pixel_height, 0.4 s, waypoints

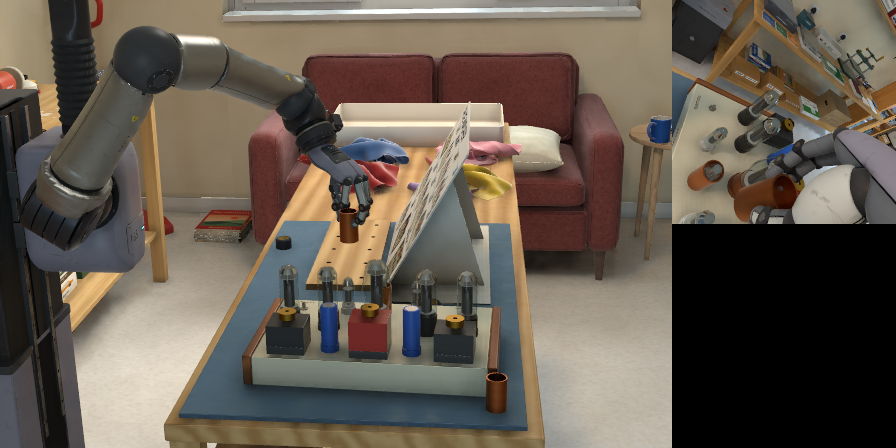R 7 505 1554, 1 100 0, 71 -1 -70, 22, tips 13 22 104, 21 55 105, 5 57 105, -8 36 47. Base. Camera 718, -1 31 95, 100 3 0

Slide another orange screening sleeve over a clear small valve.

R348244165500503500485t500506499i499498499m500496499r500499501 B500500500
